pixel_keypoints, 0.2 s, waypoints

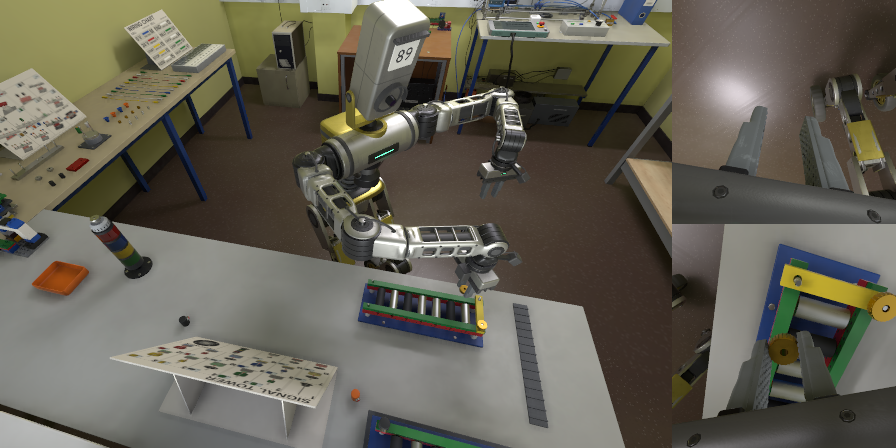R 352 176 854, 3 67 74, 26 71 -65, 24. L 516 -102 1059, 4 67 74, -98 15 -8, 30. Base. Camera 1665, -4 -67 -74

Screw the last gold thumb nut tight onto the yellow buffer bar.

R643557497627592487633599508 B500500500
